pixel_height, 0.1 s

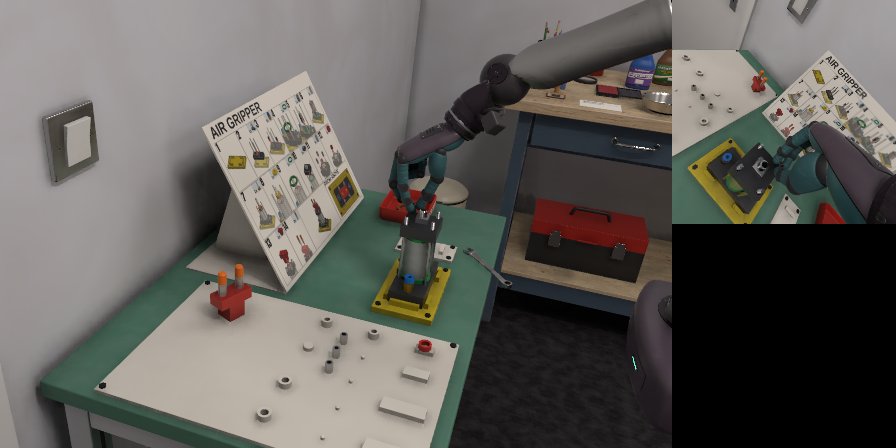R 156 437 946, 0 100 -1, -100 0 6, 1, tips 15 38 124, 24 54 126, 6 55 125, -10 40 59, -21 40 54. Base. Camera 588, 3 46 89, 100 -6 0

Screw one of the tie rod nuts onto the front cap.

R414202150501529500499t501507498i499495499m500497499r500501498l500501498
